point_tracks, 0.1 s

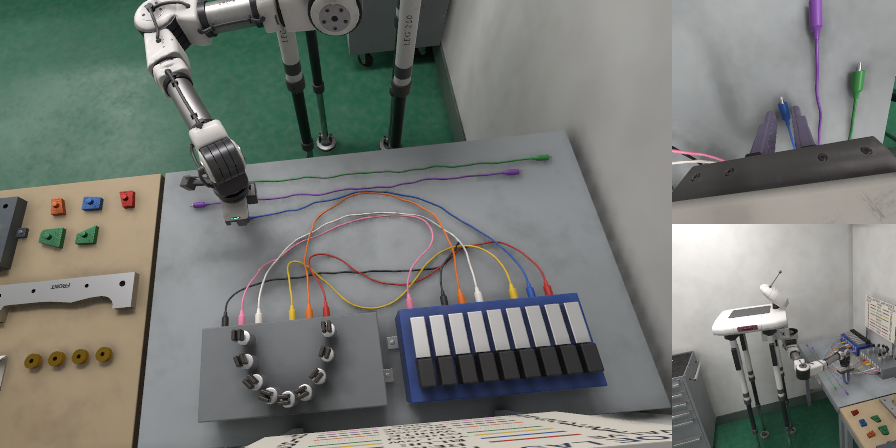R -215 -20 885, -7 41 91, -17 -91 39, 22. Base. Camera 824, -6 -39 -92
0: (231.6, 188.8, 0.776)
1: (241.2, 222.7, 0.877)
2: (239.8, 206.3, 0.893)
base: (0.000, 0.000, 0.000)

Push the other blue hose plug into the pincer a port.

0: (234.0, 192.3, 0.791)
1: (243.2, 225.4, 0.892)
2: (241.7, 209.2, 0.908)
